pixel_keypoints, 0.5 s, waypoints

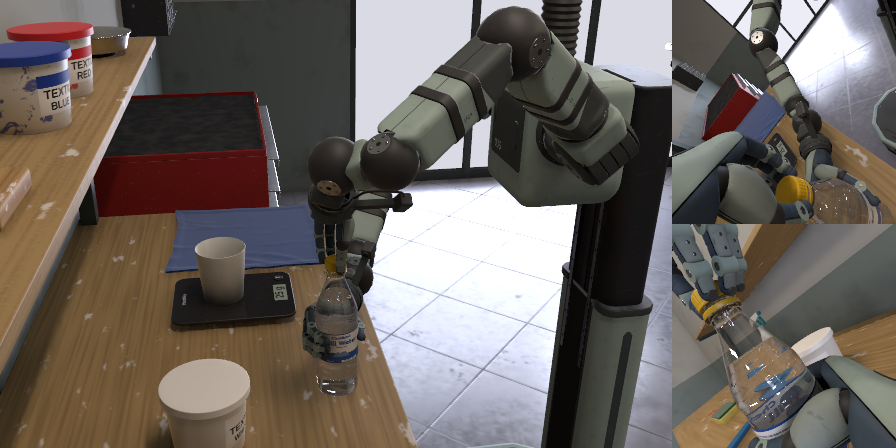R 7 166 1065, 38 43 -82, -92 10 -37, 42, tips 11 9 104, 14 64 104, 1 63 106, -12 65 102. L 5 52 1036, 1 92 40, 11 40 -91, 24, tips 12 -20 104, 17 -54 105, 4 -57 106, -10 -50 102. Camera 676, -1 -92 -40

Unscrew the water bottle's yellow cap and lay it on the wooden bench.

R481607505518669498487675507t501548485i503468489m502484495r502490498 L501433505511555515493547492t503483495i499510497m500507498r500499500
